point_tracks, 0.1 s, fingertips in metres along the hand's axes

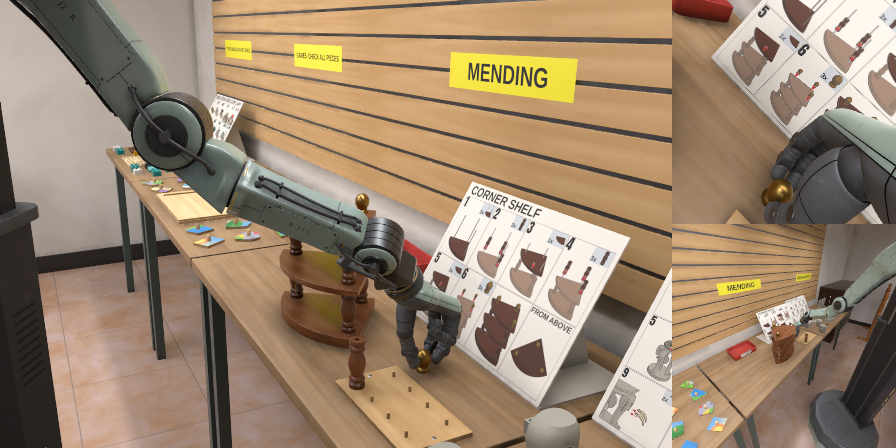R 152 227 1136, 0 96 29, 80 -18 58, 23, tips 19 35 148, 31 77 149, 8 76 149, -14 52 68. Base. Camera 576, 0 -96 -29
0: (424.9, 289.9, 1.101)
1: (413.4, 357.7, 1.124)
2: (431.1, 350.5, 1.148)
3 thumb: (0.019, 0.035, 0.148)
4 index: (0.031, 0.077, 0.149)
5 middle: (0.008, 0.076, 0.149)
6 ring: (-0.014, 0.052, 0.068)
base: (0.000, 0.000, 0.000)

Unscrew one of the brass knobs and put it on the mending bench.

0: (424.8, 289.8, 1.101)
1: (412.6, 357.9, 1.123)
2: (431.8, 350.1, 1.149)
3 thumb: (0.019, 0.033, 0.148)
4 index: (0.031, 0.080, 0.149)
5 middle: (0.008, 0.079, 0.149)
6 ring: (-0.014, 0.051, 0.068)
